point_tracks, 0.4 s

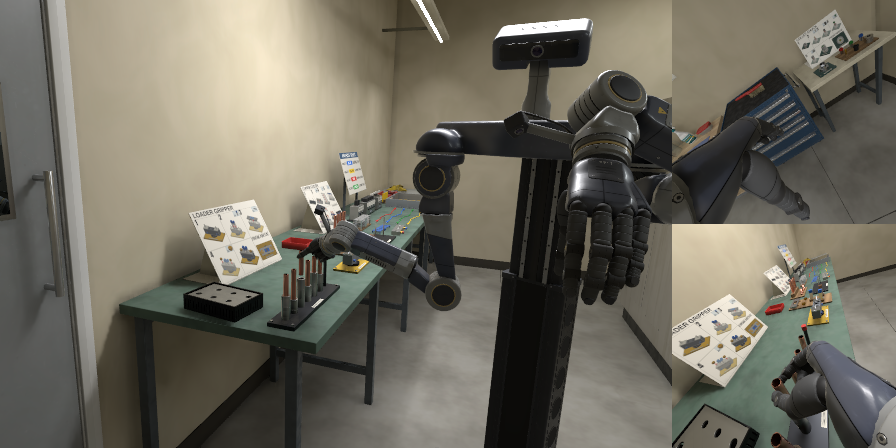R -105 97 1384, -79 46 41, 38 -17 91, 4, tips 16 33 124, 17 58 125, 7 45 63, -10 42 56, -22 41 51. L 261 58 487, -15 98 14, 35 -8 93, 96, tips 15 12 123, 21 -106 124, 4 -106 125, -13 -107 122, -28 -104 102. Base. Camera 561, 3 -98 -20
0: (331.6, 236.6, 1.335)
1: (300.3, 254.4, 1.373)
2: (303.7, 252.6, 1.395)
3: (0.016, 0.033, 0.124)
4: (0.017, 0.058, 0.125)
5: (0.007, 0.045, 0.063)
6: (-0.010, 0.042, 0.056)
7: (-0.022, 0.041, 0.051)
10: (593.5, 167.9, 0.470)
11: (560.7, 265.6, 0.542)
12: (576.8, 286.1, 0.433)
13: (0.015, 0.012, 0.123)
14: (0.021, -0.106, 0.124)
15: (0.004, -0.106, 0.125)
16: (-0.013, -0.107, 0.122)
17: (-0.028, -0.104, 0.102)
base: (0.000, 0.000, 0.000)

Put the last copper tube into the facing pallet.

0: (331.4, 238.8, 1.334)
1: (300.4, 256.5, 1.374)
2: (303.2, 254.9, 1.393)
3: (0.017, 0.042, 0.121)
4: (0.018, 0.049, 0.122)
6: (-0.011, 0.042, 0.056)
7: (-0.021, 0.041, 0.051)
10: (593.6, 167.9, 0.470)
11: (560.9, 265.6, 0.542)
12: (577.0, 285.9, 0.433)
